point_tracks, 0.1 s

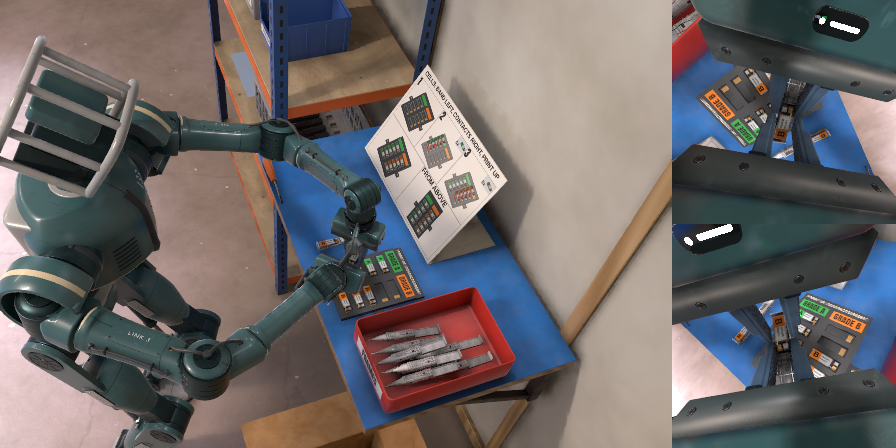R 34 96 1565, 28 -12 95, 90 37 -22, 20. L 44 70 1568, -5 62 78, -90 -37 23, 23. Base. Camera 1378, 6 -62 -79
0: (334.8, 274.6, 1.451)
1: (341.8, 261.3, 1.570)
2: (357.4, 267.9, 1.561)
10: (358.5, 221.1, 1.474)
11: (345.7, 249.9, 1.573)
12: (362.9, 257.0, 1.563)
base: (0.000, 0.000, 0.000)

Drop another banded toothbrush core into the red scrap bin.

0: (334.6, 274.6, 1.451)
1: (345.6, 262.9, 1.568)
2: (353.5, 266.2, 1.563)
10: (359.4, 219.9, 1.476)
11: (351.1, 250.5, 1.573)
12: (359.2, 253.9, 1.568)
